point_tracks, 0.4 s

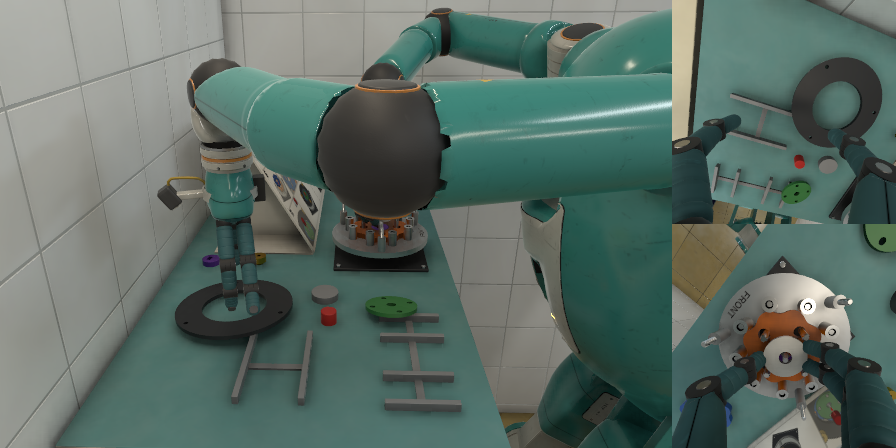R 83 -21 995, 2 93 36, -71 27 -65, 38, tips 0 -28 145, 12 28 146, -12 27 146. L -128 66 690, 0 92 39, -23 -38 89, 120, tips 0 58 145, 12 -55 147, -12 -104 128. Base. Camera 452, 0 -92 -39
0: (380.4, 148.8, 0.952)
1: (389.5, 207.9, 1.014)
2: (369.1, 215.7, 0.976)
3: (0.000, -0.028, 0.145)
4: (0.012, 0.028, 0.146)
5: (-0.012, 0.027, 0.146)
10: (228.9, 186.6, 0.643)
11: (233.3, 250.9, 0.753)
12: (240.5, 301.9, 0.627)
13: (0.000, 0.058, 0.145)
14: (0.012, -0.055, 0.147)
15: (-0.012, -0.104, 0.128)
base: (0.000, 0.000, 0.000)

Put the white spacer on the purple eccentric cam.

0: (380.5, 151.4, 0.954)
1: (387.1, 211.2, 1.011)
2: (371.9, 217.1, 0.983)
3: (0.000, -0.017, 0.143)
4: (0.012, 0.019, 0.145)
5: (-0.012, 0.019, 0.145)
10: (228.9, 186.7, 0.643)
11: (233.3, 251.0, 0.753)
12: (240.6, 301.9, 0.627)
14: (0.012, -0.054, 0.147)
15: (-0.012, -0.105, 0.127)
